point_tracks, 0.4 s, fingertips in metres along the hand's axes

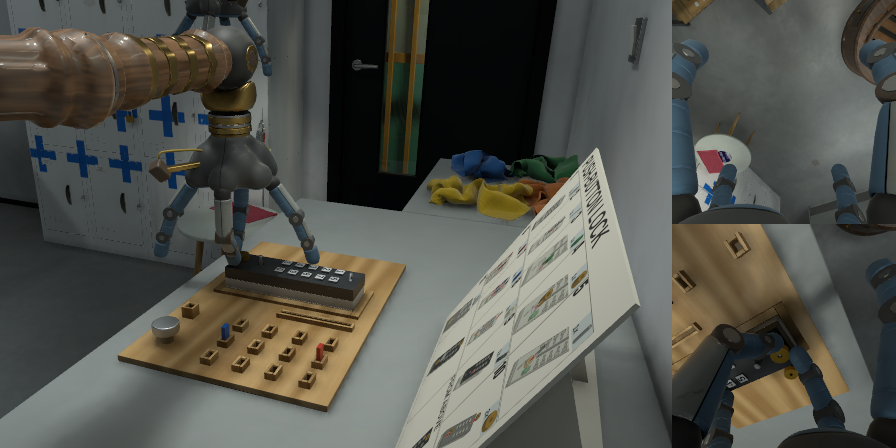R -151 42 860, -1 94 34, 7 -34 94, 10, tips 0 -15 176, 115 0 177, 7 14 177, -115 0 177. L -265 -355 1287, -3 94 34, -7 34 -94, 195, tips 0 110 179, 110 0 179, 0 -110 179, -110 0 179. Camera 402, 3 -94 -34
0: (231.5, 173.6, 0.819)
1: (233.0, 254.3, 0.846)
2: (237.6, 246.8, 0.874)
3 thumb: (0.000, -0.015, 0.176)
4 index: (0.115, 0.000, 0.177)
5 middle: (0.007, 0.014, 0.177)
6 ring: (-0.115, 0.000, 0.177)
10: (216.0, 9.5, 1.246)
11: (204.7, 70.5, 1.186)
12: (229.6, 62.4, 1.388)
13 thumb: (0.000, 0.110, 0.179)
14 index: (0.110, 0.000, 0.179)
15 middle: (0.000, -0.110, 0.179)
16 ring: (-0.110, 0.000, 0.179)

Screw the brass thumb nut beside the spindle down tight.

0: (234.7, 173.5, 0.819)
1: (237.1, 254.4, 0.846)
2: (241.8, 246.6, 0.874)
3 thumb: (0.000, -0.016, 0.176)
4 index: (0.116, 0.000, 0.177)
5 middle: (0.008, 0.015, 0.177)
6 ring: (-0.116, 0.000, 0.177)
10: (216.4, 9.7, 1.246)
11: (205.1, 70.6, 1.186)
12: (230.0, 62.6, 1.388)
